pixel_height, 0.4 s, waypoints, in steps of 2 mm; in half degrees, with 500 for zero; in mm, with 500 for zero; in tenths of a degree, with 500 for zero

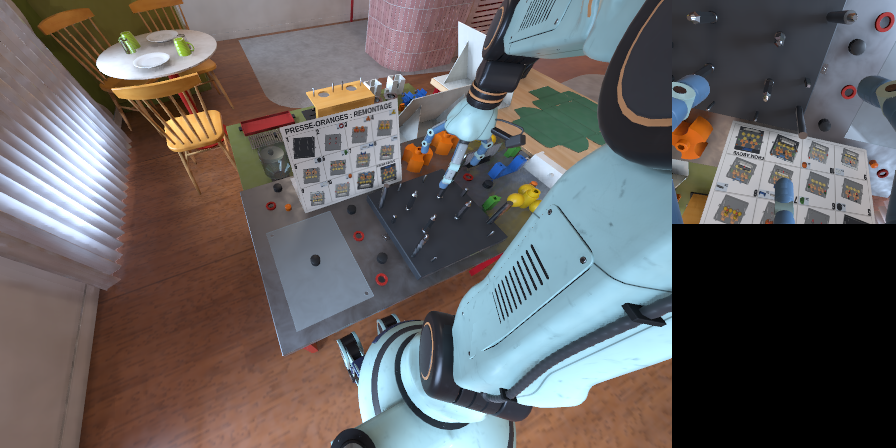R 270 377 412, 0 100 0, -99 0 -14, 120, tips 0 -68 147, 58 34 147, -58 34 147. Base. Camera 1489, 0 85 53, 100 0 0

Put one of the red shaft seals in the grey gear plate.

R411176537500515501481t500510500i492495500m508495500 B500500500
